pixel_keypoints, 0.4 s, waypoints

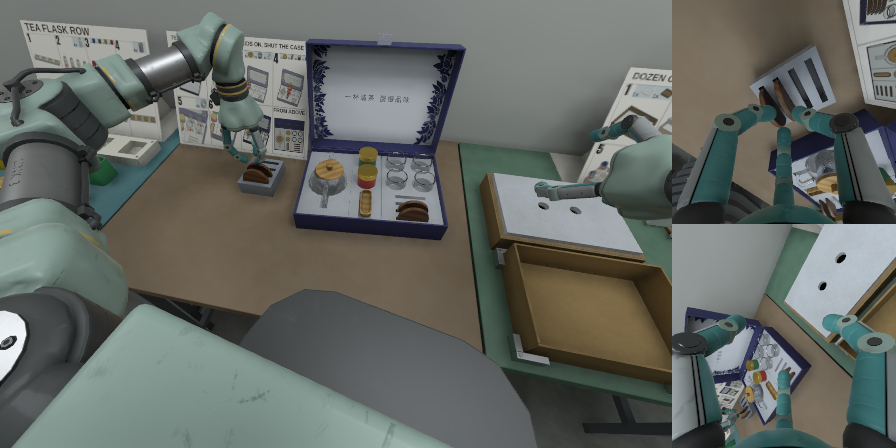R 376 -74 399, 16 -22 96, -16 96 25, 95, tips 0 -56 147, 49 28 147, -48 28 147. L -207 -170 658, 0 64 77, 20 -76 62, 22, tips 0 19 146, 17 -10 147, -17 -9 147. Base. Head 22 52. Camera 521, 0 -61 -80

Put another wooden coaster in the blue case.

R828433499762364498731482501t500500501i500500500m500500500 L404328502422389505413407498t500500500i500500500m499500500 B500500500 E501500
